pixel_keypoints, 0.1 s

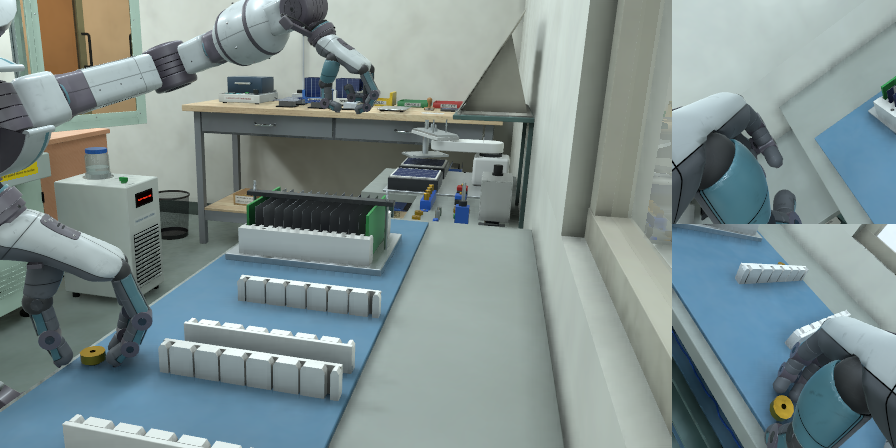R -277 138 680, -2 96 27, 97 -5 24, 36, tips 22 30 153, 33 86 154, 9 86 154. L 27 -242 1326, -2 96 27, -94 -11 32, 16, tips 24 -33 134, 26 -84 135, 9 -54 93. Base. Camera 351, 2 -96 -27

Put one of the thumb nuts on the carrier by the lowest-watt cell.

R243530500234684503273679498t500508500i500492500m500492500 L513249500505333499518334501t500500500i500500500m500500500 B500500500
